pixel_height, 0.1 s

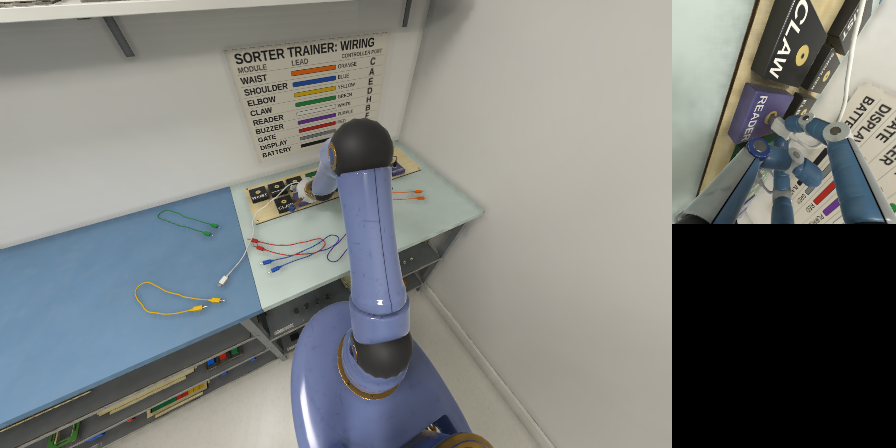R -132 598 667, -36 64 67, -22 -76 61, 21, tips 0 28 101, 14 2 144, -13 4 145. Base. Camera 654, 0 77 64, 100 0 0

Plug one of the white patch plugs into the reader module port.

R302189059500500500485t500500500i485498493m515497493
